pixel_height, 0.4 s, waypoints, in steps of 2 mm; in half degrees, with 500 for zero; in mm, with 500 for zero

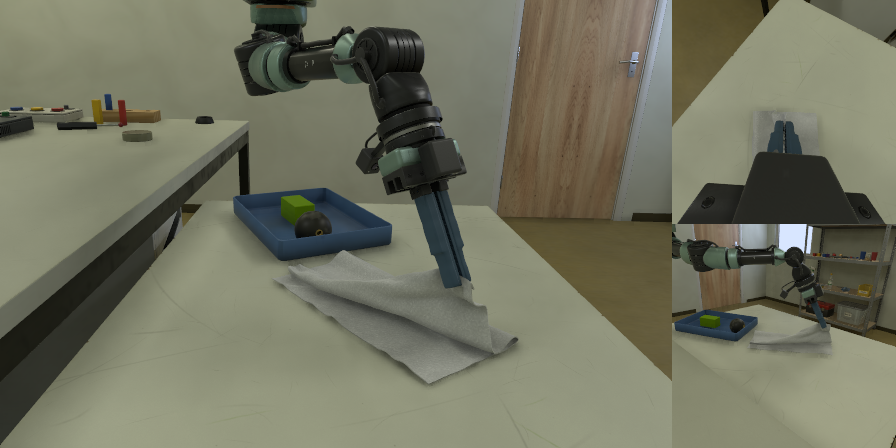R 129 213 483, 30 87 -38, -86 7 -51, 2. Camera 1019, 1 32 95, 100 -2 0

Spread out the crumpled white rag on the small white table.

R481234411523502518498
